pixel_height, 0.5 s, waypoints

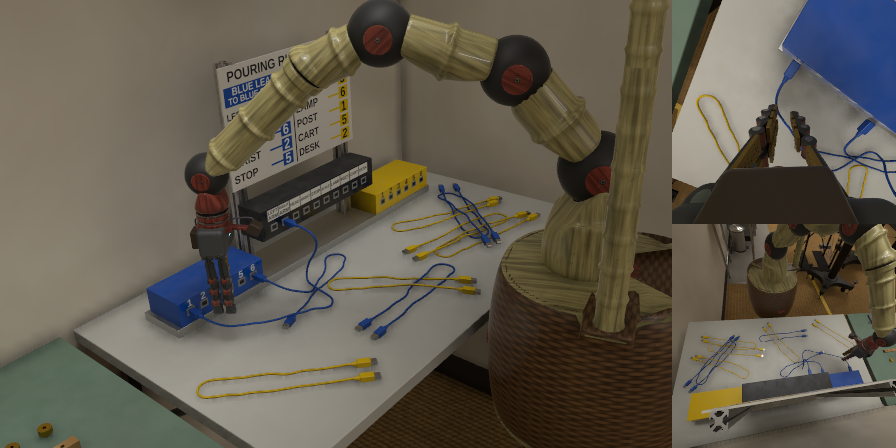R -268 773 1236, 0 100 0, 7 0 100, 21. Base. Camera 864, -2 44 90, 100 6 0

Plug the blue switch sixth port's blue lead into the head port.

R252303080500429500500 B500500500
